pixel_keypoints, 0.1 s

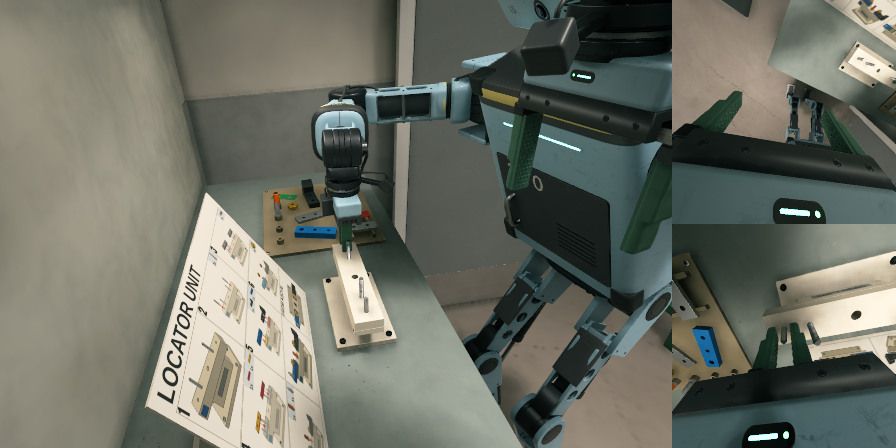R 20 38 821, 5 85 52, 17 51 -85, 19. L 203 -19 338, 6 86 51, -36 -46 81, 110. Base. Camera 1407, -5 -86 -51

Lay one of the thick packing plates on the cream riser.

R506447497 L774242500 B500500500
